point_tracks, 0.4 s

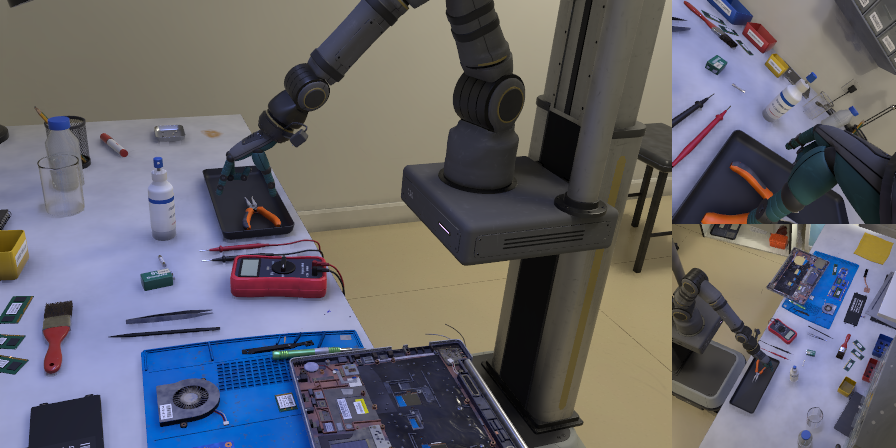R -161 -60 1203, -4 89 45, -100 -2 -3, 58, tips 13 -9 104, 13 88 104, 5 37 63. Camera 552, 4 -90 -44
0: (243.2, 125.5, 1.150)
1: (266.8, 190.2, 1.205)
2: (223.0, 189.1, 1.202)
3: (0.013, -0.009, 0.104)
4: (0.013, 0.088, 0.104)
5: (0.005, 0.037, 0.063)

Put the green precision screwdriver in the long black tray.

0: (246.1, 114.9, 1.091)
1: (261.4, 182.0, 1.151)
2: (233.1, 184.2, 1.137)
3: (0.013, 0.013, 0.090)
4: (0.012, 0.067, 0.091)
5: (0.005, 0.036, 0.062)
